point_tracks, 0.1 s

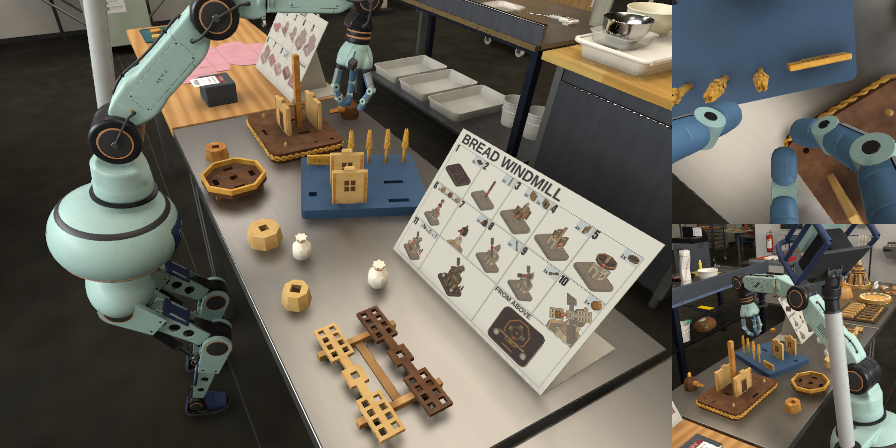R 32 -322 1218, -14 84 52, -80 -40 44, 28, tips 0 -39 146, 12 7 147, -12 7 147. Base. Camera 690, 0 -79 -61
0: (354.6, 53.4, 1.156)
1: (354.8, 103.2, 1.207)
2: (339.9, 97.9, 1.228)
3: (0.000, -0.039, 0.146)
4: (0.012, 0.007, 0.147)
5: (-0.012, 0.007, 0.147)
base: (0.000, 0.000, 0.000)

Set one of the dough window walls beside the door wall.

0: (363.6, 66.8, 1.107)
1: (357.6, 117.0, 1.166)
2: (346.6, 108.2, 1.194)
